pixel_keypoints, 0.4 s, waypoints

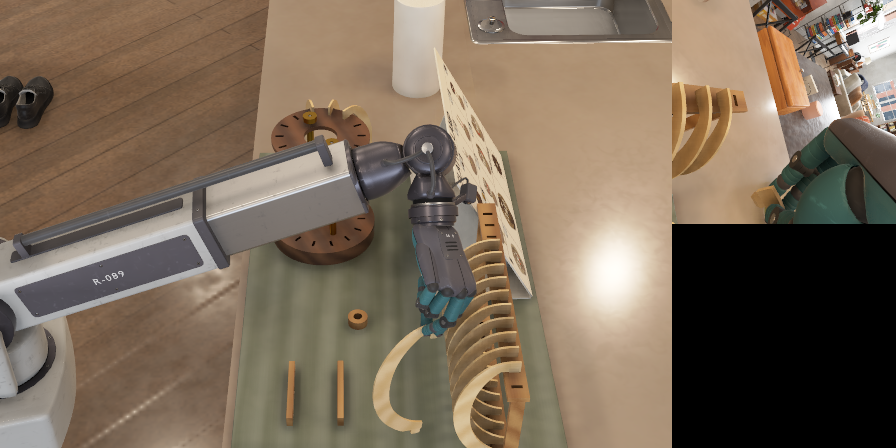R 128 134 1398, -32 84 43, 51 54 -67, 0, tips 15 41 121, 23 58 122, 6 54 123, -8 29 64, -17 31 56. Base. Camera 2233, -1 -76 -65

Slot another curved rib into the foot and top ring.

R603477543570588532583598536t499510496i500497499m500493497r500500499l501500501
